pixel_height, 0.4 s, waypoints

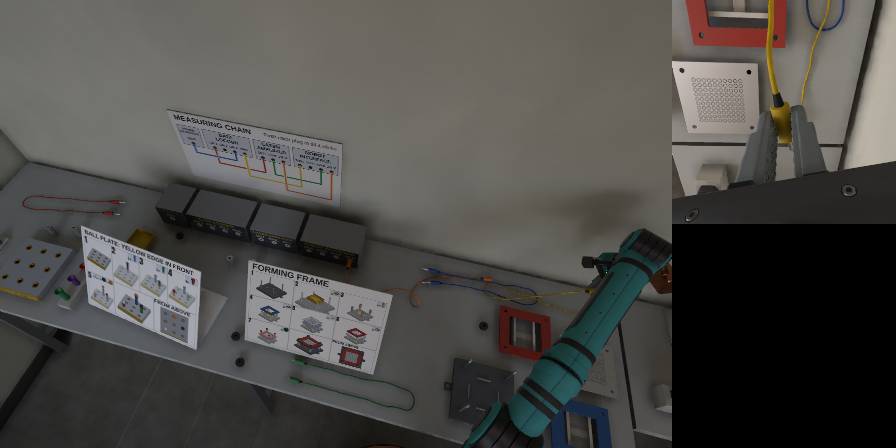R 743 1017 484, 2 100 2, 0 -2 100, 13. Base. Camera 1268, 1 82 57, 100 -1 0

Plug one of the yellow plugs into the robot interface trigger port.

R594290251500500500487 B504512500
